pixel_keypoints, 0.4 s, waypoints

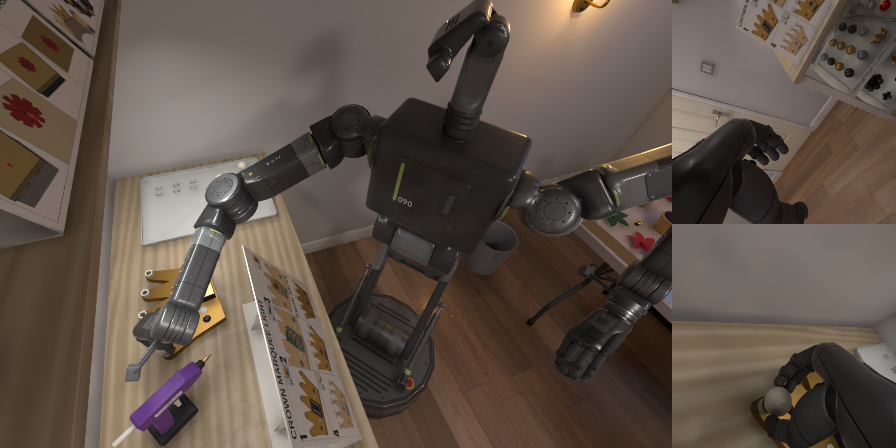R -423 296 821, -5 65 76, -91 -34 23, 33, tips 16 21 124, 24 69 125, 7 69 126, -10 41 57, -22 41 52. L 528 307 745, 0 92 39, 93 -13 33, 60, tips 15 -9 124, 21 -84 125, 4 -84 125, -12 -85 122, -27 -84 111. Base. Camera 896, 5 -65 -75

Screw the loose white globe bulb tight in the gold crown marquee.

R307648500339673518313688480t500499501i500504500m500504500r500499506l500499505 L753639500t500500500i500500500m500500500r500499500l499497498 B500500500
